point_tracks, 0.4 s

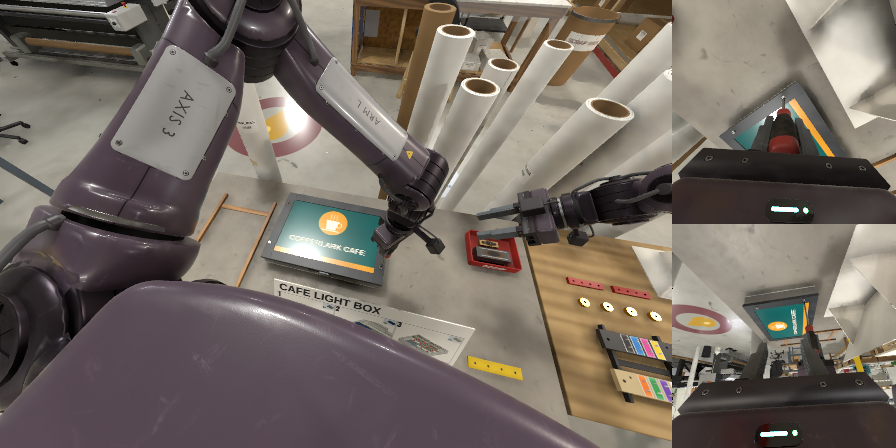R 350 3 530, -67 20 71, -31 80 -52, 47. L 140 64 595, 1 53 85, -81 50 -30, 29. Base. Head 23 57. Camera 1625, 0 -54 -84
0: (551.7, 212.8, 0.445)
1: (482.3, 213.5, 0.548)
2: (483.0, 236.0, 0.513)
10: (398.2, 223.5, 0.493)
11: (380.9, 252.1, 0.588)
12: (394.6, 242.3, 0.603)
base: (0.000, 0.000, 0.000)
head: (0.399, 0.999)

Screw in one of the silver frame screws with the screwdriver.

0: (551.8, 212.9, 0.444)
1: (482.3, 213.6, 0.547)
2: (483.0, 236.2, 0.513)
10: (399.6, 221.2, 0.487)
11: (385.9, 248.3, 0.585)
12: (391.3, 243.8, 0.591)
base: (0.000, 0.000, -0.001)
